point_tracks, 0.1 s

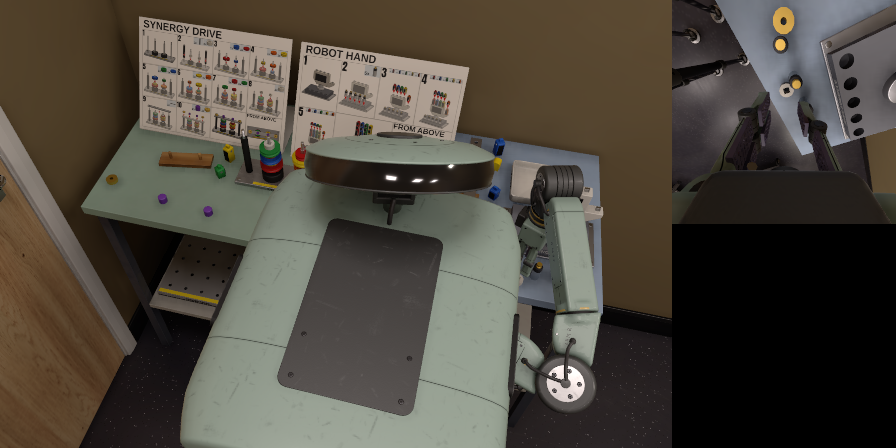R 414 77 1307, 0 62 79, 63 -61 48, 35. Base. Camera 1175, 0 -61 -79
0: (539.9, 224.3, 1.213)
1: (519.1, 266.5, 1.294)
2: (531.3, 250.3, 1.321)
base: (0.000, 0.000, 0.000)

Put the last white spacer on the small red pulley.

0: (539.4, 225.5, 1.221)
1: (518.8, 267.4, 1.302)
2: (530.9, 251.2, 1.328)
